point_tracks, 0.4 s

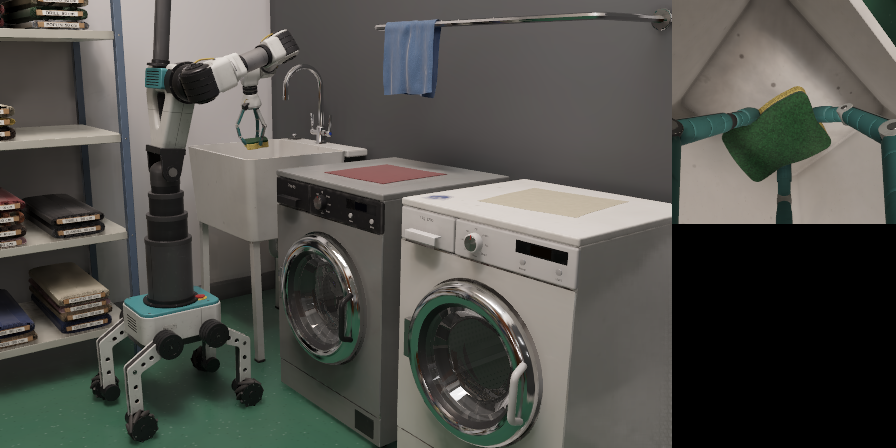R -338 -343 2911, 3 91 42, -76 -25 60, 56, tips 0 -34 200, 30 18 200, -30 18 200. Base. Camera 1242, 0 -97 -23
0: (251.0, 112.2, 2.860)
1: (259.7, 142.0, 2.888)
2: (247.0, 138.6, 2.934)
3: (0.000, -0.034, 0.200)
4: (0.030, 0.018, 0.200)
5: (-0.030, 0.018, 0.200)
base: (0.000, 0.000, 0.000)

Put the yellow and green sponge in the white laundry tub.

0: (251.8, 138.6, 2.902)
1: (259.7, 167.1, 2.938)
2: (248.6, 164.6, 2.969)
3: (0.000, -0.028, 0.199)
4: (0.024, 0.014, 0.199)
5: (-0.024, 0.014, 0.199)
